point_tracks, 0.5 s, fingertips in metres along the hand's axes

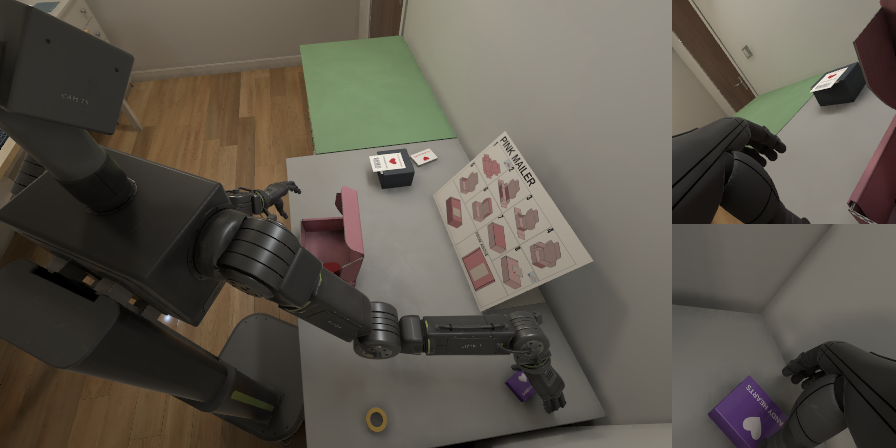R 460 369 726, 6 57 82, 68 58 -45, 77, tips 12 -6 105, 17 84 106, 3 84 105, -11 85 102, -23 85 87. L -136 -63 952, 35 36 87, -40 89 -21, 74, tips 13 4 104, 18 -82 105, 4 -82 105, -11 -83 102, -23 -82 89. Base. Camera 867, -3 -56 -83
0: (560.1, 372.3, 0.627)
1: (513.1, 365.1, 0.748)
2: (553.6, 398.8, 0.704)
3 thumb: (0.012, -0.006, 0.105)
4 index: (0.017, 0.084, 0.106)
5 middle: (0.003, 0.084, 0.105)
6 ring: (-0.011, 0.085, 0.102)
7 little: (-0.023, 0.085, 0.087)
10: (269.6, 184.1, 0.848)
11: (283.8, 216.1, 0.942)
12: (296.9, 189.2, 0.962)
13 thumb: (0.013, 0.004, 0.104)
14 index: (0.018, -0.082, 0.105)
15 middle: (0.004, -0.082, 0.105)
16 ring: (-0.011, -0.083, 0.102)
17 little: (-0.023, -0.082, 0.089)
base: (0.000, 0.000, 0.000)

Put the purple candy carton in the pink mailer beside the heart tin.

0: (551.3, 373.3, 0.655)
1: (506.1, 366.2, 0.774)
2: (543.0, 397.9, 0.734)
3 thumb: (0.012, -0.004, 0.105)
4 index: (0.017, 0.082, 0.106)
5 middle: (0.003, 0.082, 0.105)
6 ring: (-0.011, 0.083, 0.102)
7 little: (-0.023, 0.084, 0.087)
10: (269.5, 184.1, 0.848)
11: (283.7, 216.1, 0.942)
12: (296.8, 189.2, 0.962)
14 index: (0.018, -0.083, 0.105)
17 little: (-0.023, -0.083, 0.089)
